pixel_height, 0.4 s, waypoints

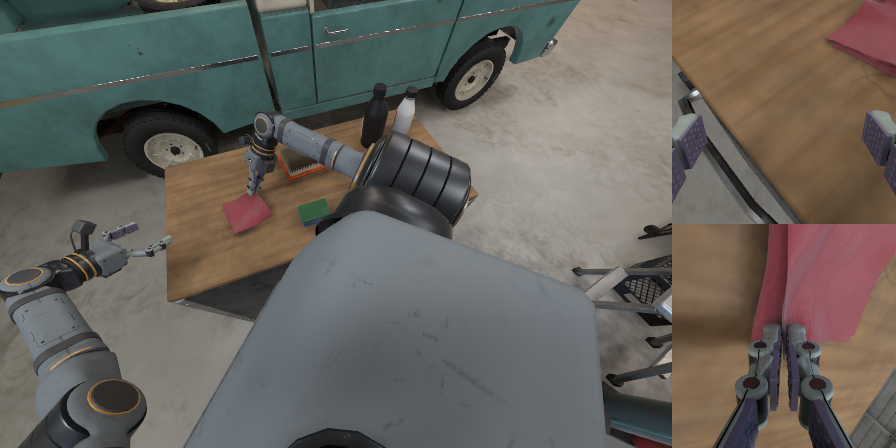R -273 604 446, -42 85 -33, -59 -53 -61, 3. L -494 550 265, 29 55 79, 94 -1 -34, 106. Camera 636, 0 88 47, 100 0 0

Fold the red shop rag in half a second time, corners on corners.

R253189028493511507503 L153231086499500500500
